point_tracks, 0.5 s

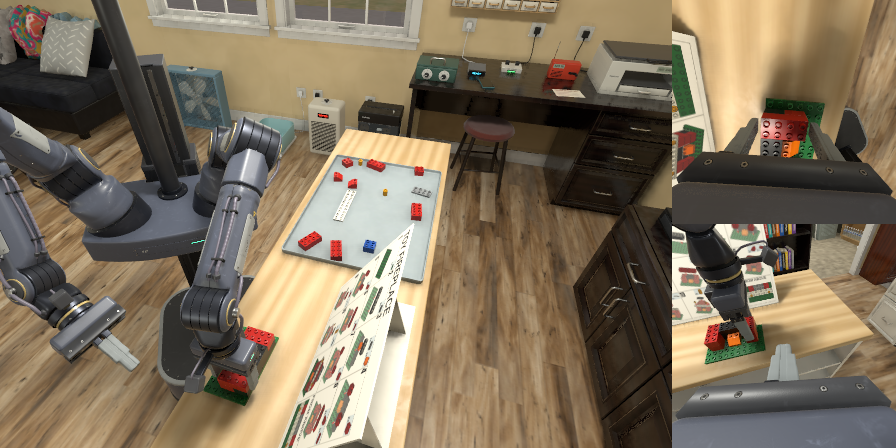R -372 253 676, 74 67 4, -49 58 -66, 0. L -202 303 742, 0 75 66, -95 -21 24, 73. Base. Camera 765, 0 -75 -66
0: (78.9, 318.8, 0.671)
1: (134.4, 357.9, 0.683)
2: (125.1, 367.0, 0.670)
10: (221.5, 342.8, 0.662)
11: (213.4, 368.0, 0.753)
12: (254.5, 382.4, 0.731)
base: (0.000, 0.000, 0.000)

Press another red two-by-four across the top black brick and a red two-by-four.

0: (78.9, 319.0, 0.671)
1: (134.7, 357.8, 0.683)
2: (124.7, 367.5, 0.669)
10: (223.4, 326.2, 0.652)
11: (214.9, 354.3, 0.742)
12: (256.8, 367.9, 0.721)
